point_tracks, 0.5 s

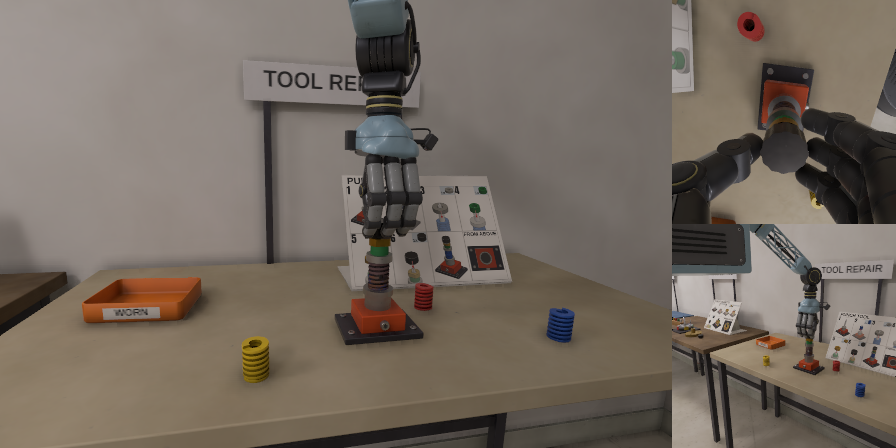R 77 -5 606, -1 98 18, 26 18 -95, 40, tips 0 -32 177, 30 24 178, 0 31 179, -30 23 178. Camera 1124, 1 -98 -18
0: (381.6, 149.9, 0.584)
1: (372.8, 217.6, 0.634)
2: (385.9, 223.4, 0.578)
3: (0.000, -0.032, 0.177)
4: (0.030, 0.024, 0.178)
5: (0.000, 0.031, 0.179)
6: (-0.030, 0.023, 0.178)

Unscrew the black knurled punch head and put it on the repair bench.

0: (381.6, 151.0, 0.584)
1: (367.5, 220.6, 0.613)
2: (391.5, 222.2, 0.599)
3: (0.000, -0.017, 0.171)
4: (0.030, 0.020, 0.176)
5: (0.000, 0.021, 0.176)
6: (-0.030, 0.018, 0.176)
